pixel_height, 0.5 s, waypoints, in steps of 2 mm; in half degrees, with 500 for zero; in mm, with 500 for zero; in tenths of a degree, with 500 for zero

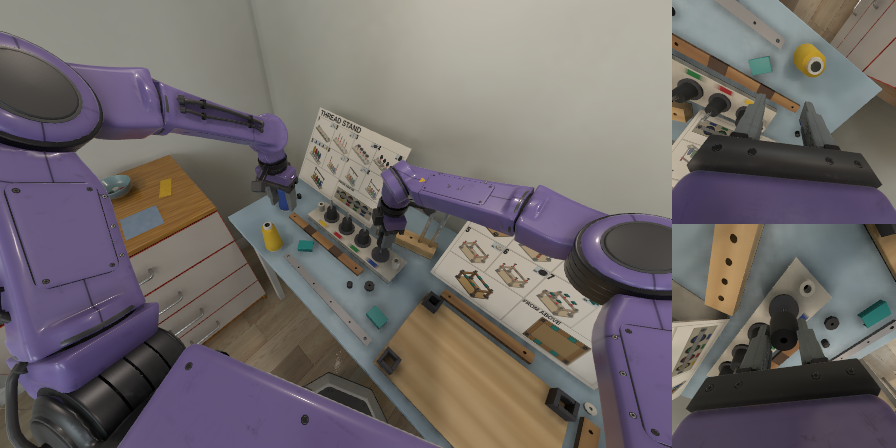R 143 527 391, 0 100 0, 11 0 -99, 37. L -153 461 471, 0 100 0, -91 0 41, 50. Base. Camera 1443, 0 76 64, 100 0 0

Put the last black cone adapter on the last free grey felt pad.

R381247431500500500490 L283201491 B500500500
